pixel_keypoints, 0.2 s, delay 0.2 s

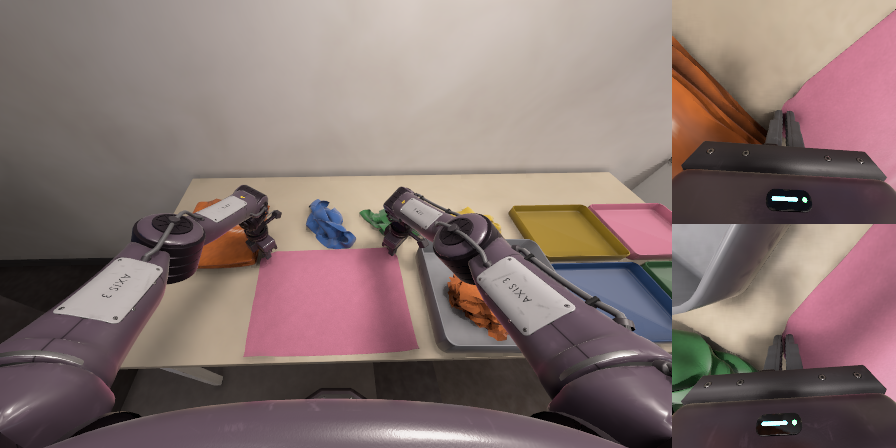R 208 100 882, 0 63 77, -69 56 -46, 5. L -251 111 872, 0 64 77, 73 52 -43, 5. Base. Head 0 50. Camera 756, 0 -64 -77

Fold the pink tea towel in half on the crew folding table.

R562512504556540500554543506 L423516502433548504430544499 B500500500
